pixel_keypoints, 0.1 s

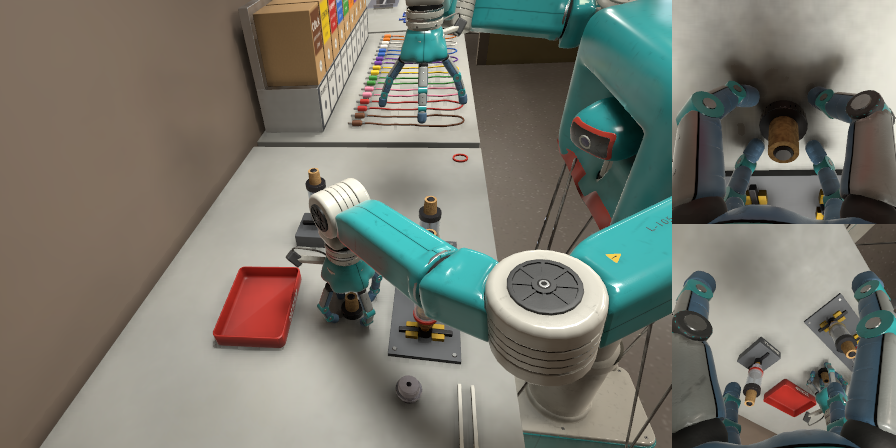R 159 -230 748, 10 77 63, -16 63 -76, 126, tips 0 -73 123, 72 0 123, 0 72 123, -72 0 123. L 28 143 700, 10 77 63, -53 -49 69, 56, tips 0 34 123, 35 0 123, 0 -35 123, -38 0 123. Base. Camera 564, -10 -77 -63

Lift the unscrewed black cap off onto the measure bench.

R587210500 L509544498502598501529642495t500500500i499500500m500499500r501500501 B500500500
